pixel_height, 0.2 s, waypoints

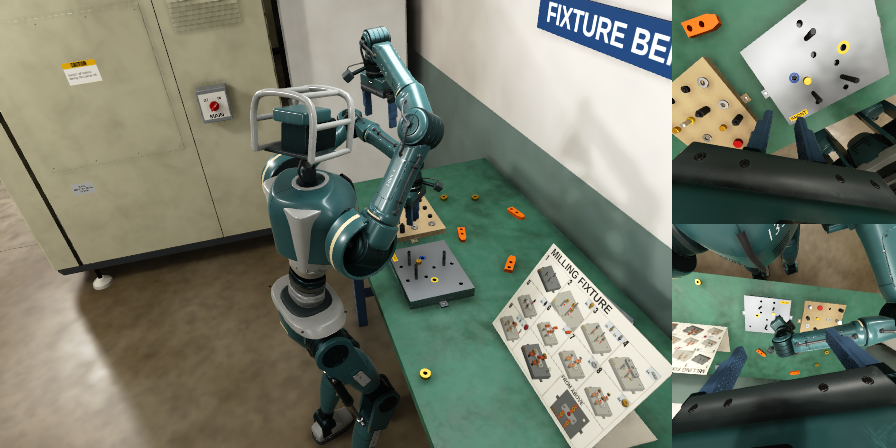R 68 528 1262, 0 100 0, -50 0 87, 110. L 157 907 1289, 1 100 0, -56 0 -83, 32. Base. Camera 1085, -6 57 82, 99 11 0

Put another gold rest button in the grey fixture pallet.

R379116557 L407208182500500500500 B500500500
